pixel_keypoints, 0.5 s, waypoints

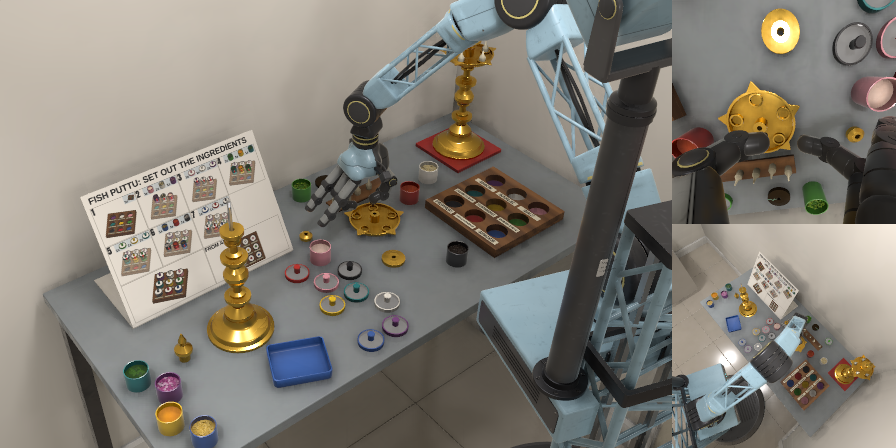R 64 -47 1983, -1 78 62, -90 27 -35, 33, tips 0 -30 158, 30 121 160, 0 26 160, -30 125 157. Base. Camera 1284, 0 -78 -63

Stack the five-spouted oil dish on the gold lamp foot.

R539411518548466518527476517t500500500i500502498m500500500r500500500 B500500500
